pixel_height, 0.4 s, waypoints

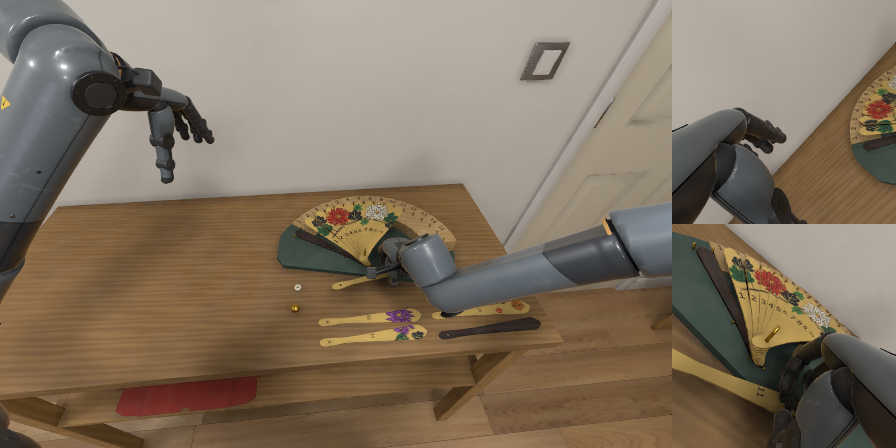R 126 581 410, -1 100 1, -7 -1 100, 8, tips 17 29 107, 25 62 110, 6 44 67, -13 41 60. L -249 265 425, 0 100 0, -14 0 -99, 96, tips 17 13 122, 29 -106 123, 6 -107 125, -18 -107 121. Base. Head 8 45. Camera 610, 0 71 70, 100 0 0

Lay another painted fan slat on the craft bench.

R381288022498520499492t501503498i500496498m500500500r500499501 L185153345 B500500500
